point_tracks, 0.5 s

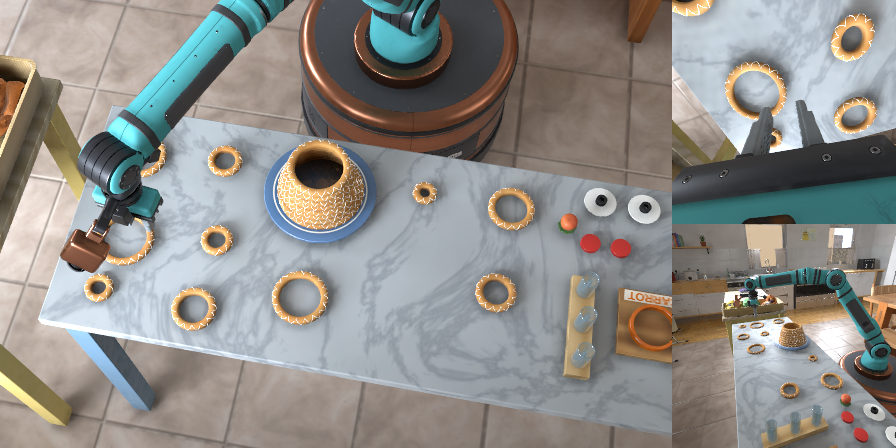R -371 -5 1677, 2 43 90, 95 27 -15, 30. Camera 1620, -1 -43 -90
0: (123.8, 191.2, 1.569)
1: (126.3, 217.0, 1.681)
2: (150.6, 224.2, 1.674)

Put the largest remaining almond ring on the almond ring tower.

0: (129.6, 209.1, 1.631)
1: (131.1, 232.7, 1.743)
2: (154.5, 240.2, 1.735)
